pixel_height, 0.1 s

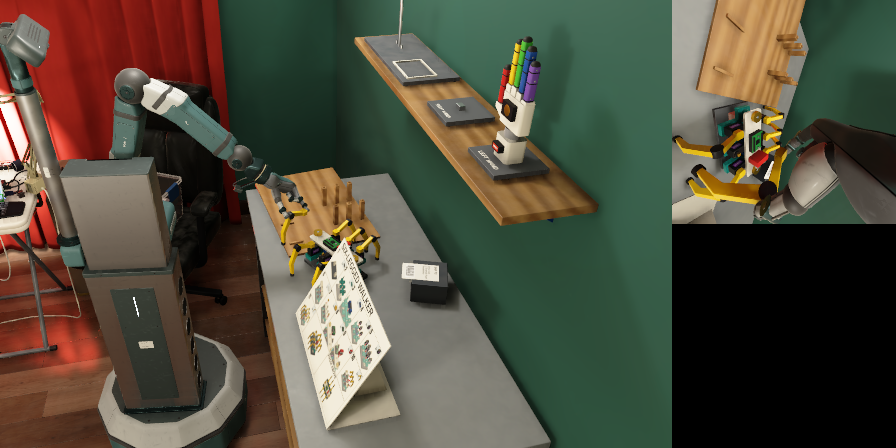R -120 1021 1502, 48 62 -62, 66 21 72, 51, tips 15 2 125, 16 90 126, 7 45 63. Base. Camera 1258, 0 58 81, 100 0 0

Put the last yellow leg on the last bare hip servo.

R304220219500505500485t500518500i500483500m500500500 B500500500
